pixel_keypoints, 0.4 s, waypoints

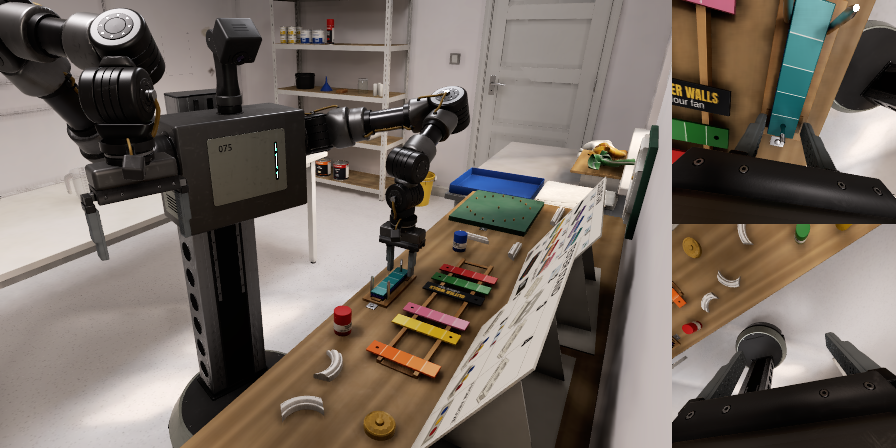R -284 22 675, 0 92 40, -77 25 -58, 110. L 172 119 1206, 0 92 39, -84 -21 51, 48. Base. Camera 622, 0 -92 -40

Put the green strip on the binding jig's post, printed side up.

R296405500 L566497496553554496576563496 B500500500
